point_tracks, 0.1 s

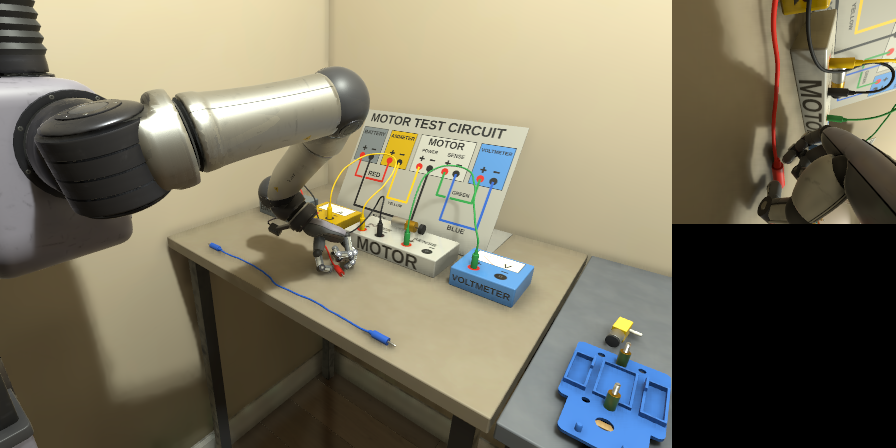R 7 95 793, 23 95 -21, 92 -14 37, 14, tips 14 21 90, 14 58 92, 6 36 62, -8 34 55. Base. Camera 404, 1 -92 -39
0: (325.1, 213.9, 0.819)
1: (330.7, 272.2, 0.787)
2: (346.2, 269.1, 0.800)
3: (0.014, 0.021, 0.090)
4: (0.014, 0.058, 0.092)
5: (0.006, 0.036, 0.062)
6: (-0.008, 0.034, 0.055)
base: (0.000, 0.000, 0.000)

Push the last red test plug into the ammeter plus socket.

0: (325.0, 215.2, 0.820)
1: (330.6, 273.5, 0.789)
2: (346.2, 270.3, 0.801)
3: (0.013, 0.020, 0.090)
6: (-0.008, 0.034, 0.054)
